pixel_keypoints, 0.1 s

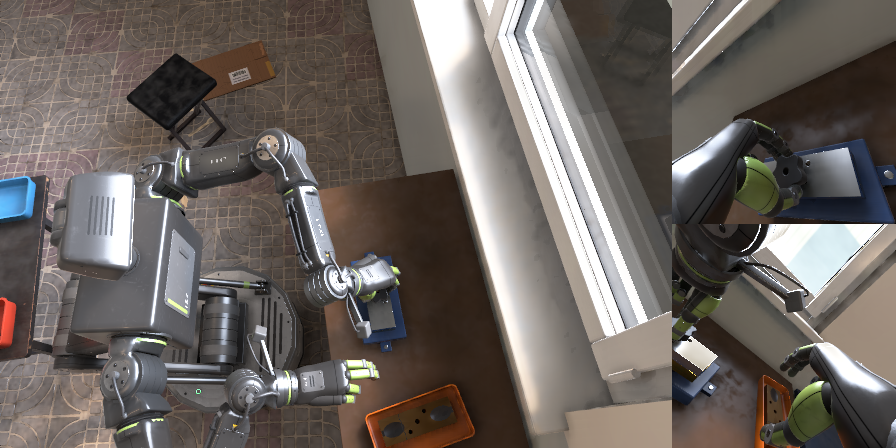R 32 302 965, 54 32 77, 83 -36 -43, 72, tips 15 3 125, 23 91 126, 6 90 126, -10 40 66, -21 39 60. L 95 150 1099, 8 38 92, -86 50 -13, 36, tips 16 -21 124, 24 -69 125, 6 -75 125, -10 -40 61, -21 -40 55. Base. Camera 1158, -7 -39 -92

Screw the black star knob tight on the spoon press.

R480719500497734499534719501t500500500i500500500m500500500r500500500l500500500 L540576500532603503549594498t501476493i498513497m500514496r500500498l500500498 B500500500
